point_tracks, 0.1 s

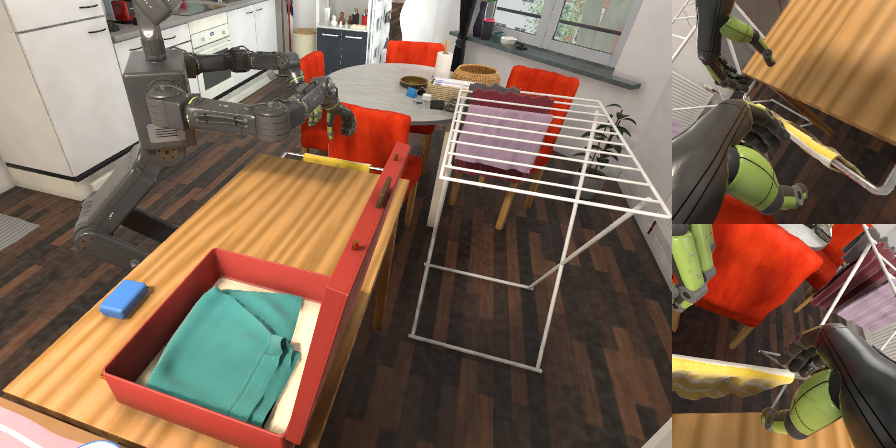R 7 -328 1472, -3 81 59, 67 -42 61, 51, tips 15 14 124, 21 80 125, 4 80 125, -13 80 122, -28 83 109. L -120 -404 1571, -3 81 59, -70 -44 56, 51, tips 15 -14 125, 21 -80 125, 4 -80 125, -13 -81 122, -28 -83 109. Base. Camera 724, 3 -81 -59
0: (338.0, 100.8, 1.402)
1: (330.2, 136.0, 1.450)
2: (343.2, 130.5, 1.494)
3: (0.015, 0.014, 0.124)
4: (0.021, 0.080, 0.125)
5: (0.004, 0.080, 0.125)
6: (-0.013, 0.080, 0.122)
7: (-0.028, 0.083, 0.109)
10: (303.7, 88.5, 1.500)
11: (298.1, 116.7, 1.591)
12: (310.2, 122.1, 1.551)
13: (0.015, -0.014, 0.125)
14: (0.021, -0.080, 0.125)
15: (0.004, -0.080, 0.125)
16: (-0.013, -0.081, 0.122)
17: (-0.028, -0.083, 0.109)
base: (0.000, 0.000, 0.000)

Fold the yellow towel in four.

0: (341.9, 103.2, 1.413)
1: (334.6, 138.2, 1.462)
2: (346.9, 132.2, 1.507)
3: (0.015, 0.013, 0.124)
4: (0.021, 0.081, 0.125)
6: (-0.013, 0.081, 0.122)
7: (-0.027, 0.083, 0.109)
10: (304.3, 91.8, 1.504)
11: (299.8, 119.6, 1.597)
12: (310.0, 125.5, 1.552)
